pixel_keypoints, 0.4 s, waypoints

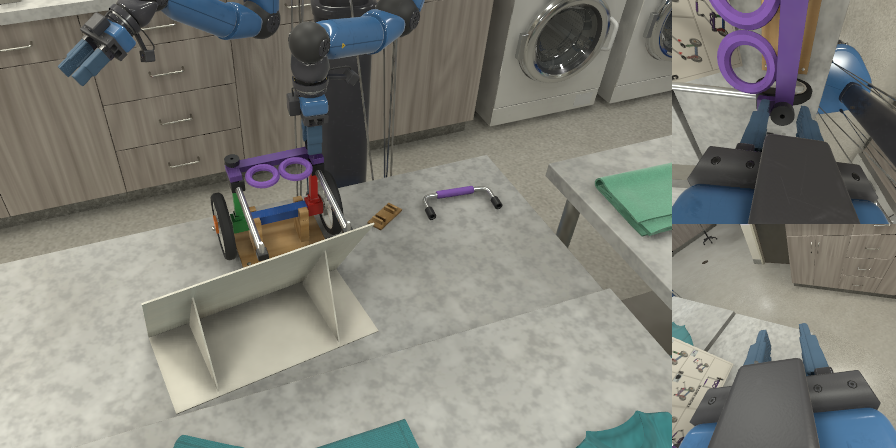R -505 -293 1265, -61 77 -20, -74 -46 49, 40. L -50 -171 1359, 0 73 68, -25 -66 71, 39. Base. Camera 1062, 0 -73 -68

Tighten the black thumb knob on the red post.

R281208500 L474301500472366497477386503 B500500500
